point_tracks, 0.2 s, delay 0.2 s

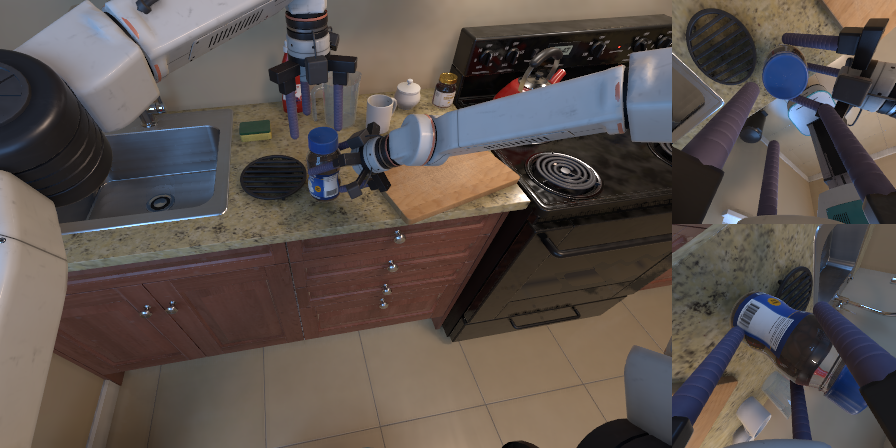R -12 -124 739, -68 9 73, -70 19 -69, 93. L -44 -195 621, 0 66 76, 98 16 -14, 81. Camera 596, 0 -65 -76
0: (369.6, 156.5, 0.652)
1: (346.5, 167.2, 0.778)
2: (311.1, 170.8, 0.700)
10: (308.2, 56.2, 0.531)
11: (338.0, 124.4, 0.614)
12: (287.1, 118.5, 0.628)

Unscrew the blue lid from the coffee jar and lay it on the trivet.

0: (367.8, 163.1, 0.637)
1: (342.0, 173.2, 0.758)
2: (309.3, 177.5, 0.686)
10: (313.6, 57.1, 0.538)
11: (342.1, 124.7, 0.621)
12: (292.2, 117.8, 0.637)
